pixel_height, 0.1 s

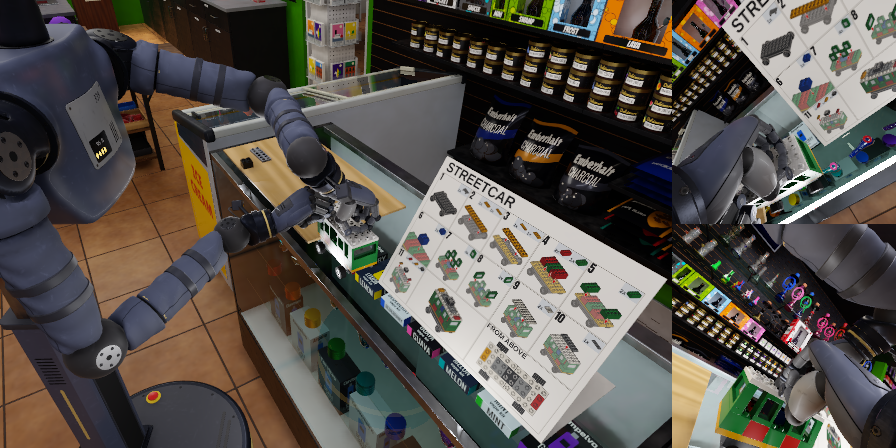R -8 557 832, 81 50 30, 47 -86 18, 0, tips 21 44 80, 18 45 124, 6 43 74, -10 40 66, -22 39 60. L 47 566 766, 0 100 0, -88 0 -48, 0, tips 18 -40 104, 19 -53 106, 7 -44 64, -10 -41 57, -21 -40 52. Base. Camera 674, 0 58 82, 100 0 0

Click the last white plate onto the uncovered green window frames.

R330208128500500500500t500501500i499501501m500500500r500500500l500500500 L357227122500500500501t500503502i499496501m499500508r500501506l500501505 B500500500
